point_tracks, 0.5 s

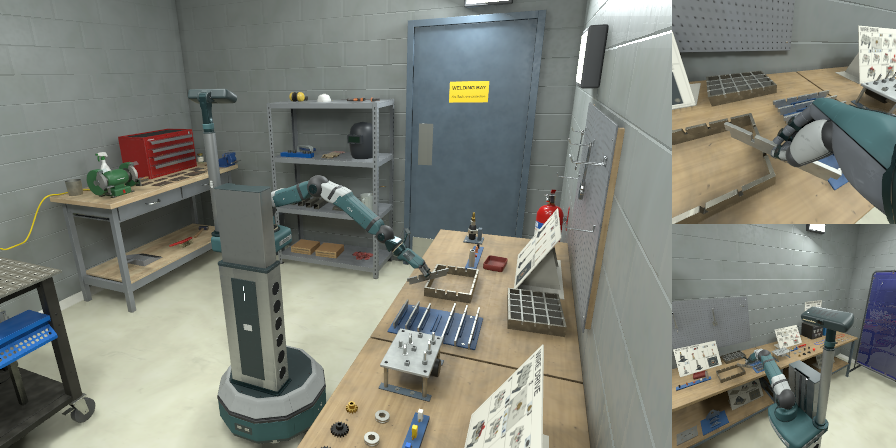R 373 205 1837, 57 68 46, 37 29 -88, 0, tips 15 39 124, 21 54 125, 4 54 125. Base. Camera 900, -3 -95 -32
0: (411.2, 254.1, 1.782)
1: (424.4, 272.0, 1.846)
2: (427.1, 273.8, 1.828)
3: (0.015, 0.039, 0.124)
4: (0.021, 0.054, 0.125)
5: (0.004, 0.054, 0.125)
base: (0.000, 0.000, 0.000)

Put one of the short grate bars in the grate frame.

0: (411.1, 254.0, 1.781)
1: (424.3, 271.9, 1.845)
2: (427.0, 273.7, 1.828)
3: (0.019, 0.056, 0.118)
4: (0.020, 0.042, 0.120)
5: (0.004, 0.049, 0.122)
base: (0.025, -0.001, -0.038)
